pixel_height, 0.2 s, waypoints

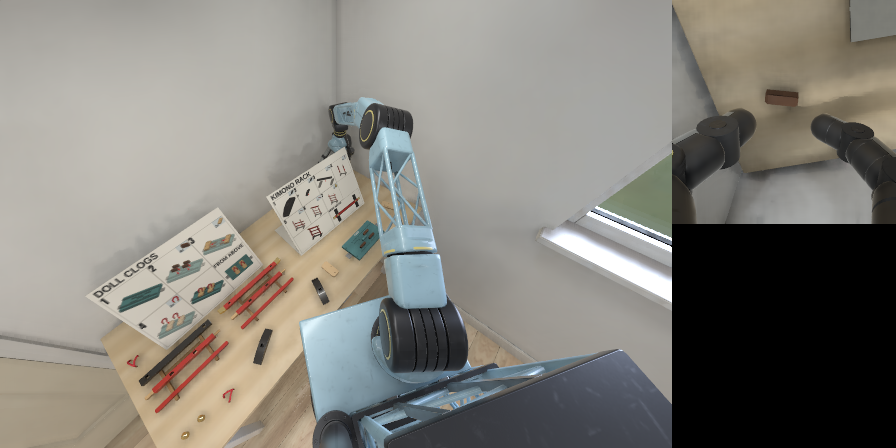R 26 824 993, 3 100 2, -84 4 -54, 41, tips 0 -33 176, 30 122 159, 0 31 178, -30 124 157. Base. Camera 906, 0 81 59, 100 0 0

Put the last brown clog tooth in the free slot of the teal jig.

R340164066501501499499t500500500i500503497m500501499r500500500 B500500500
